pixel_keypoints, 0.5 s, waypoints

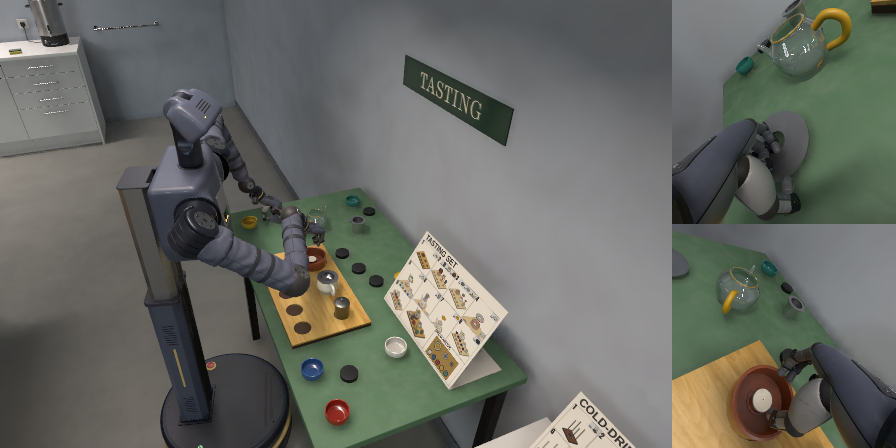R -95 84 1801, 0 83 56, 69 -41 60, 44, tips 15 17 124, 24 76 125, 6 76 125, -10 40 66, -21 39 59. L -281 -17 2139, 0 83 56, -96 16 -24, 18, tips 17 -24 106, 17 -70 107, 6 -43 68, -10 -40 61, -21 -40 55. Base. Camera 1186, 0 -83 -56

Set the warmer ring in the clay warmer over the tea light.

Rt500500500i500500500m500500500r500500500l500500500 L436453495435488496440487494t500494499i501507499m500499495r500500497l500499496 B500500500
